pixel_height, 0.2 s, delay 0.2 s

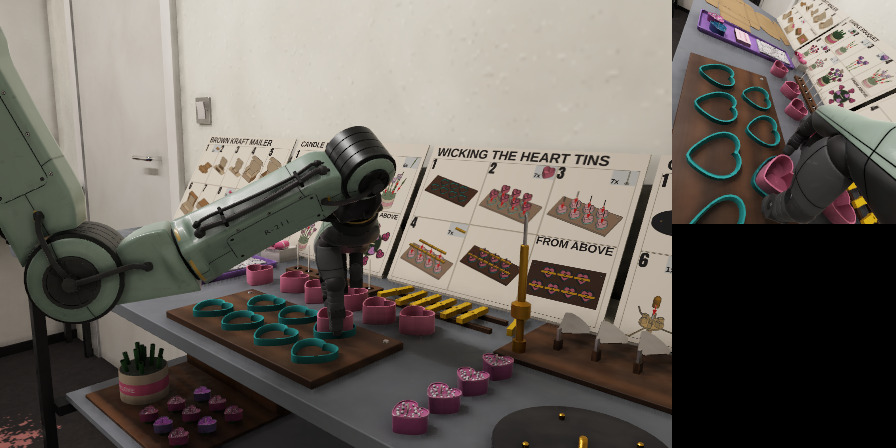R -6 288 817, -1 100 0, -11 0 99, 42, tips 19 14 149, 19 98 150, 8 52 85, -13 50 75. Base. Camera 329, 0 19 98, 100 0 0

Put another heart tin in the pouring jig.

R332302056500500500501t500500500i500501500m500501504r500499504 B500500500
